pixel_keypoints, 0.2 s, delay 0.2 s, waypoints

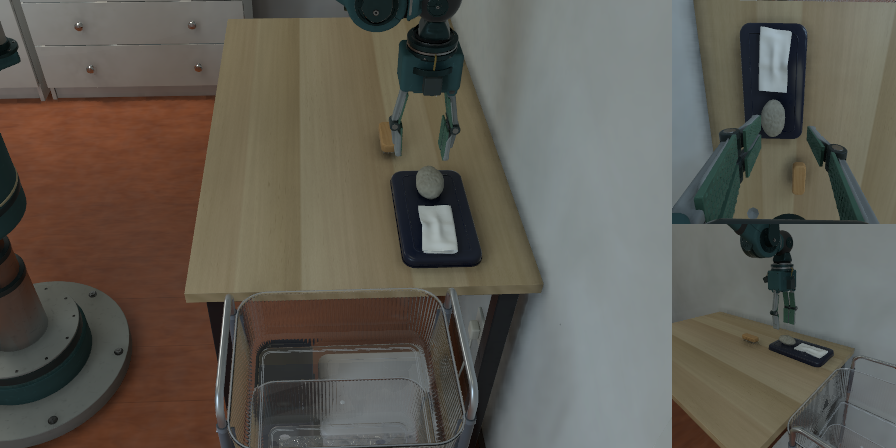R 169 -160 1352, 0 73 68, -100 2 -3, 78. Camera 940, 1 -73 -68

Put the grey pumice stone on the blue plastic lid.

R578284489598362490548364490
